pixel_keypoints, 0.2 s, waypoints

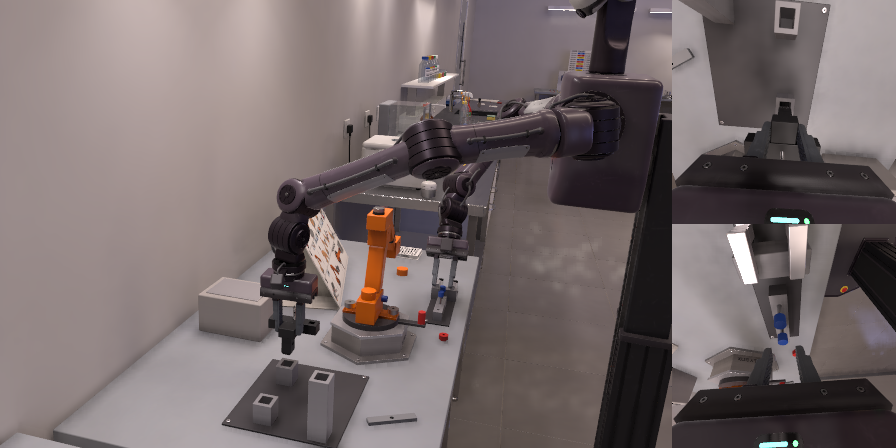R 289 159 1699, -19 94 -29, 96 11 -26, 33. L -99 217 1318, -3 94 34, -96 -12 25, 35. Base. Camera 1525, 4 -96 -29

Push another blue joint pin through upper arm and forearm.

R611525501593584501615589500 L452574500448651497457653503 B500500500
